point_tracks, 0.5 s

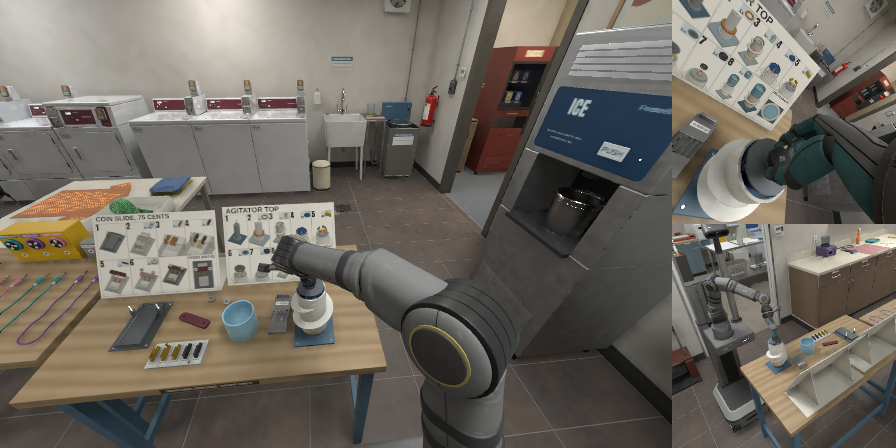R -73 156 662, -1 83 56, 25 -54 80, 23, tips 11 21 104, 19 56 105, 3 57 105. Base. Camera 717, 0 -83 -56
0: (305.7, 245.9, 0.595)
1: (305.7, 285.5, 0.645)
2: (311.0, 274.2, 0.680)
3: (0.011, 0.021, 0.104)
4: (0.019, 0.056, 0.105)
5: (0.003, 0.057, 0.105)
base: (0.000, 0.000, 0.000)

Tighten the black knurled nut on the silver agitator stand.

0: (306.4, 245.8, 0.595)
1: (306.7, 283.2, 0.651)
2: (311.5, 276.1, 0.673)
3: (0.020, 0.054, 0.090)
4: (0.017, 0.036, 0.097)
5: (0.003, 0.046, 0.100)
